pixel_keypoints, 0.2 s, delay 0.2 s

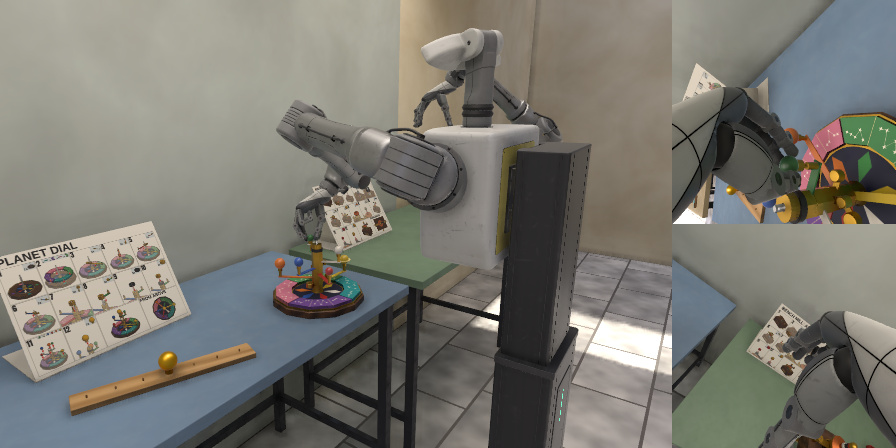R 337 -348 1636, 1 97 26, -80 -14 59, 104, tips 9 -10 133, 25 112 135, 7 113 135, -11 113 131. L -81 37 1484, 2 98 -18, 99 -5 -15, 14, tips 16 -34 134, 26 -64 135, 6 -64 135, -11 -47 60. Base. Camera 611, -1 -97 -26

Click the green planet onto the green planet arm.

R596296500t500500500 L473465502477521503470520501t497492498i499504499m500503499r500501500 B500500500
